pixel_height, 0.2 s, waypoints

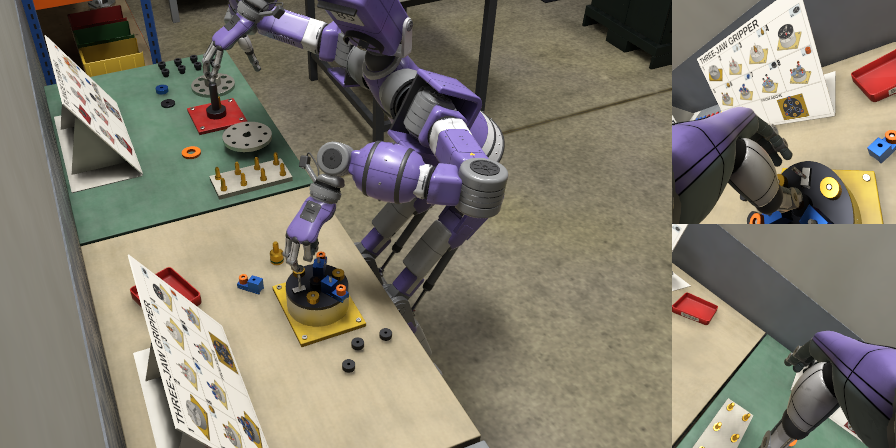R -266 880 1647, 0 100 0, -90 0 -43, 96, tips 15 -12 123, 21 106 124, 4 106 125, -13 107 122. L -91 1061 1176, -1 100 0, 57 0 82, 36, tips 15 -21 124, 24 -72 125, 6 -72 126, -10 -40 66. Base. Camera 1211, -1 64 77, 100 2 0

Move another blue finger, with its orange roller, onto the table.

R233072331500500500500 L324267138500504500499t500501500i500501500r500500500 B500500500
